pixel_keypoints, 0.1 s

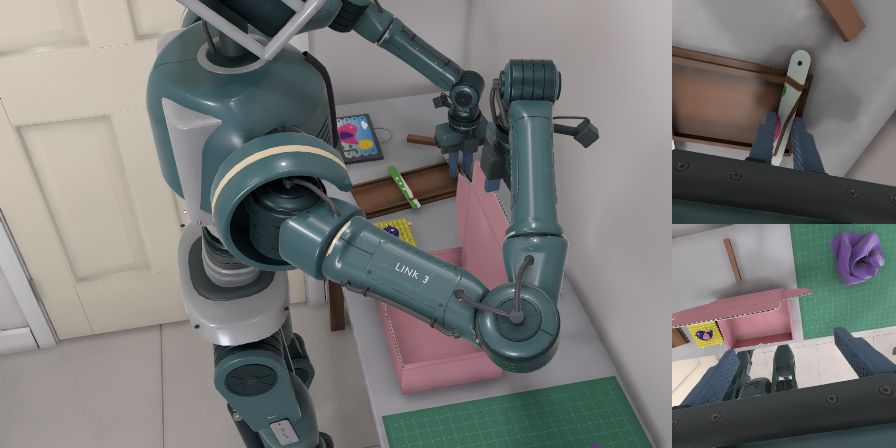R 241 -18 1095, 3 72 69, 23 67 -71, 110. L 271 -120 1723, 3 72 69, 95 -23 19, 19. Base. Camera 1141, -3 -72 -69

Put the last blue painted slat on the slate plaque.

R681378500 L626352500629414500614419500 B500500500
